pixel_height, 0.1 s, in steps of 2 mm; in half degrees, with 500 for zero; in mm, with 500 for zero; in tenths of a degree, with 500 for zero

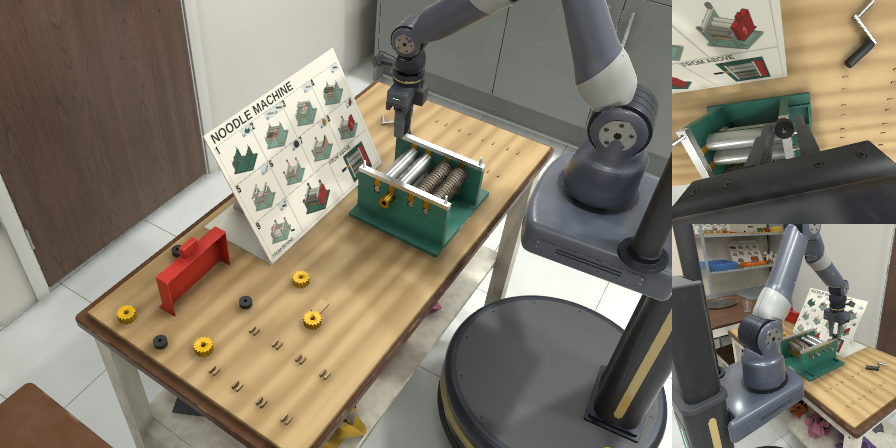R 160 888 1254, 0 100 -1, 45 1 89, 32. Base. Camera 1791, 1 69 73, 100 -1 0

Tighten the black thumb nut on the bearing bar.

R401126452501443500500
